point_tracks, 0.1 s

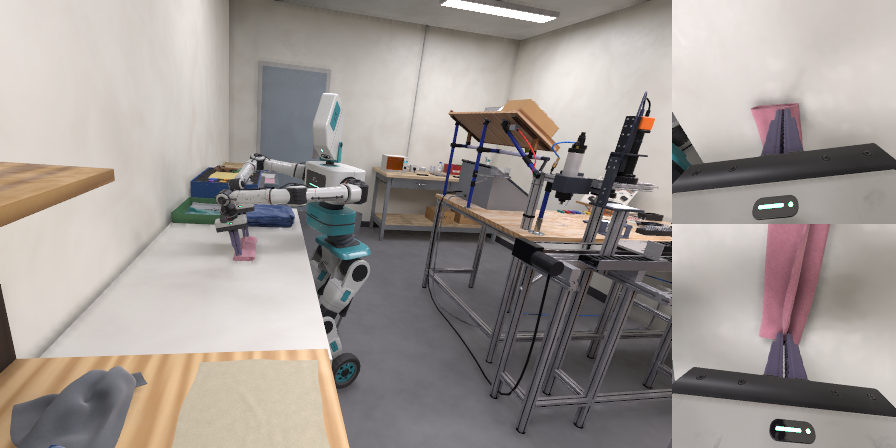R -465 53 1743, 12 96 24, -98 15 -13, 4. L -436 126 1513, 10 91 40, -98 17 -13, 3. Base. Camera 1455, 9 -95 -29
0: (240.6, 210.7, 1.714)
1: (247.3, 233.0, 1.744)
2: (242.5, 233.7, 1.741)
10: (231.7, 226.8, 1.466)
11: (235.1, 251.6, 1.512)
12: (240.2, 250.7, 1.515)
base: (0.000, 0.000, 0.000)

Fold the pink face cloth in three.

0: (239.6, 212.4, 1.716)
1: (246.6, 234.6, 1.746)
2: (241.6, 235.4, 1.743)
10: (230.7, 229.3, 1.467)
11: (234.4, 253.9, 1.514)
12: (239.0, 253.1, 1.516)
